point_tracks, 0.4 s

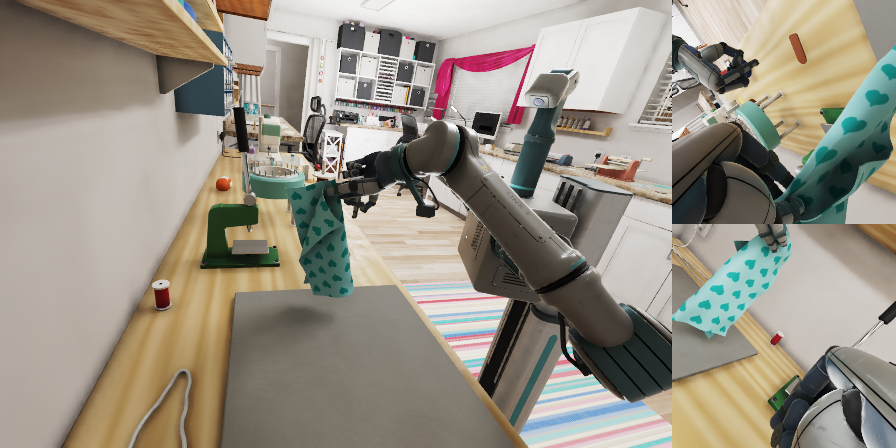R 53 -25 843, -35 92 19, -76 -16 -63, 0, tips 21 44 80, 18 49 119, 6 36 87, -8 31 78, -20 32 71. L -8 -63 581, -98 18 9, -9 1 -100, 0, tips 17 -42 123, 24 -60 122, 6 -55 125, -8 -29 64, -17 -31 56. Camera 431, 11 -92 -37
0: (369.8, 173.4, 0.820)
1: (356.3, 214.7, 0.849)
2: (351.2, 213.4, 0.836)
3: (0.021, 0.044, 0.080)
4: (0.018, 0.049, 0.119)
5: (0.006, 0.036, 0.087)
6: (-0.008, 0.031, 0.078)
7: (-0.020, 0.032, 0.071)
10: (392.5, 178.2, 0.570)
11: (330.1, 189.9, 0.571)
12: (331.1, 191.0, 0.591)
13: (0.017, -0.042, 0.123)
14: (0.024, -0.060, 0.122)
15: (0.006, -0.055, 0.125)
16: (-0.008, -0.029, 0.064)
17: (-0.017, -0.031, 0.056)

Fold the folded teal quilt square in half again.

0: (369.8, 173.4, 0.820)
1: (356.4, 214.6, 0.849)
2: (351.2, 213.3, 0.836)
3: (0.021, 0.045, 0.080)
4: (0.017, 0.049, 0.119)
5: (0.007, 0.036, 0.086)
6: (-0.008, 0.031, 0.079)
7: (-0.019, 0.033, 0.071)
10: (393.4, 177.2, 0.575)
11: (331.2, 187.5, 0.575)
12: (332.7, 191.5, 0.595)
13: (0.017, -0.063, 0.113)
14: (0.023, -0.053, 0.121)
15: (0.005, -0.041, 0.118)
16: (-0.008, -0.029, 0.063)
17: (-0.016, -0.031, 0.057)
